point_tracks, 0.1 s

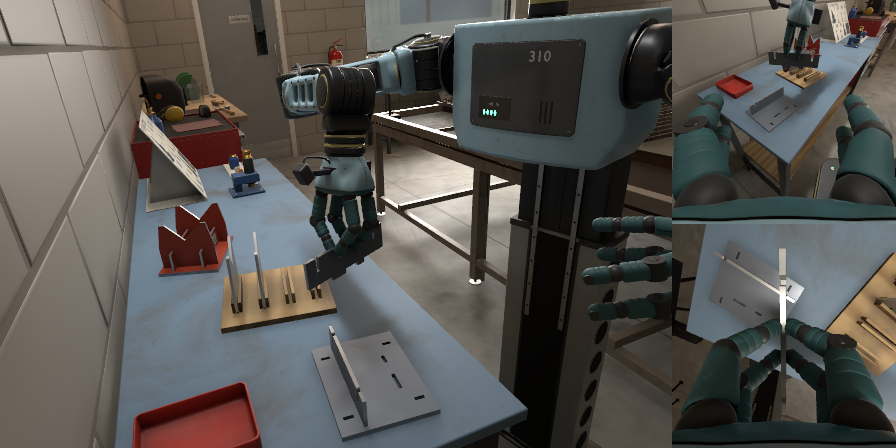R 11 31 672, -1 97 22, -72 -16 68, 0, tips 19 -8 129, 19 7 130, -19 7 131, -19 -7 131. L 279 41 464, -81 9 58, 52 -36 78, 112, tips 19 66 131, 19 -66 131, -19 -66 131, -19 66 131. Base. Camera 477, -8 -92 -39
0: (343.4, 163.6, 0.645)
1: (347.4, 245.2, 0.665)
2: (337.7, 242.6, 0.678)
3: (0.019, -0.008, 0.129)
4: (0.019, 0.007, 0.130)
5: (-0.019, 0.007, 0.131)
6: (-0.019, -0.007, 0.131)
10: (761.4, 257.5, 0.394)
11: (606.7, 238.2, 0.515)
12: (600.2, 293.4, 0.413)
13: (0.019, 0.066, 0.131)
14: (0.019, -0.066, 0.131)
15: (-0.019, -0.066, 0.131)
16: (-0.019, 0.066, 0.131)
base: (0.000, 0.000, 0.000)

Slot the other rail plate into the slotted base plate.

0: (348.4, 165.6, 0.632)
1: (356.0, 248.6, 0.651)
2: (344.3, 247.0, 0.662)
3: (0.019, 0.014, 0.116)
4: (0.019, -0.028, 0.103)
5: (-0.019, -0.030, 0.102)
6: (-0.019, 0.030, 0.101)
10: (761.6, 257.3, 0.394)
11: (606.8, 238.1, 0.515)
12: (600.3, 293.2, 0.413)
